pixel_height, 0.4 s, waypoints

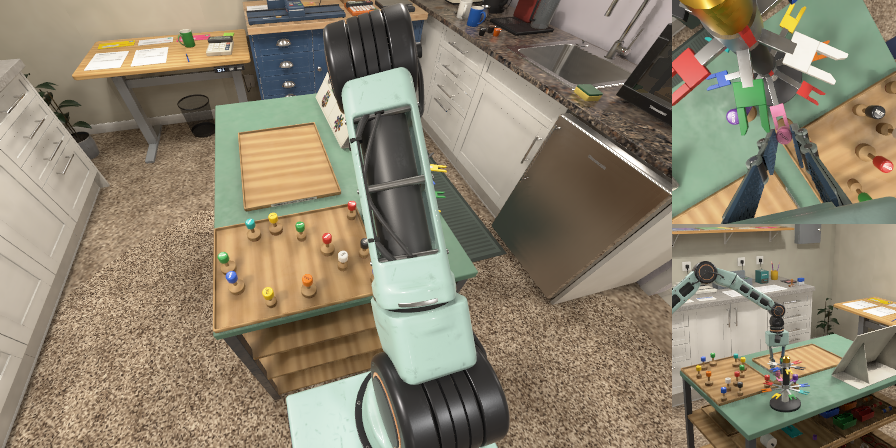R 99 586 647, 11 99 0, -5 0 -100, 24. Base. Head -15 50. Camera 703, 0 77 64, 100 0 0

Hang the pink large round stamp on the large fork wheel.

R370182118500500500496 B500500500 E500500
